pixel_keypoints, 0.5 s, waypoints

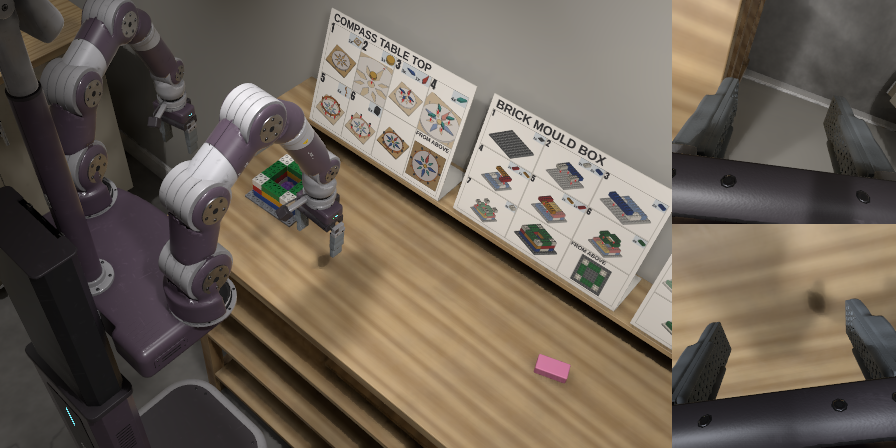R -37 28 1681, -3 65 76, -70 -55 45, 94. L -396 -210 1938, -2 67 75, -85 -40 34, 70. Base. Camera 1448, 2 -66 -75

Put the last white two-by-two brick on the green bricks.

R501501471518579471482533473 L338321500 B500500500
